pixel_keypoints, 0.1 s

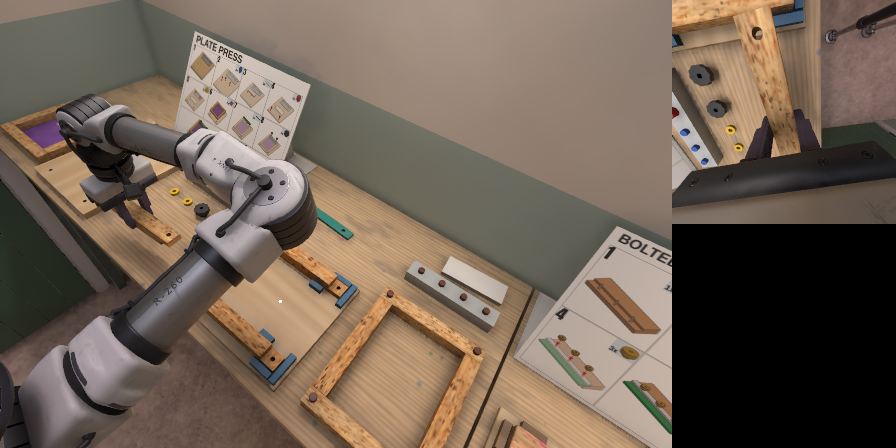R -406 -16 703, -9 66 75, -55 60 -59, 29. Base. Camera 644, 8 -66 -74

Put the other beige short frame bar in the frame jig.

R296427480322490471315500494 B500500500
